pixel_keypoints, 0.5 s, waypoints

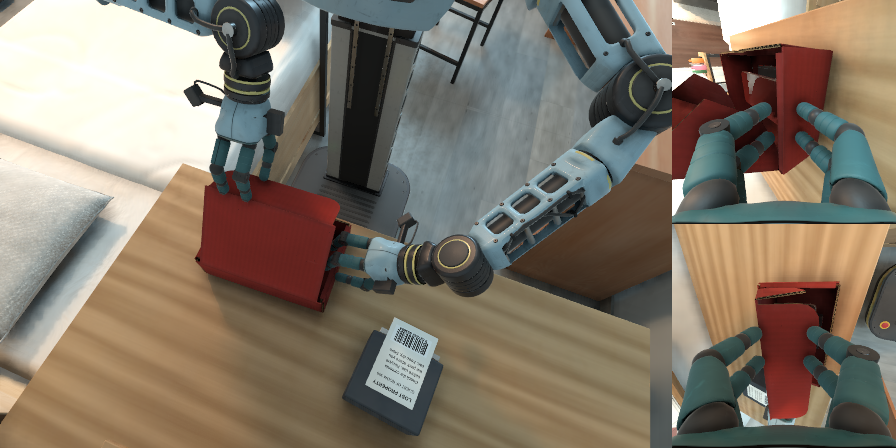R -141 -69 600, -17 77 62, 28 -57 78, 46, tips 19 -31 131, 19 32 131, -19 31 131, -19 -31 131. L 4 65 671, -77 4 64, 55 55 63, 25, tips 19 21 131, 19 -21 131, -19 -18 130, -19 21 131. Base. Camera 699, 4 -46 -89

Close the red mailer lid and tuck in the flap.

R411322501399447504417419498t500500500i500499500m500500500r500500501 L558560515506566513492548514i500500500m500496501r500501500 B500500500
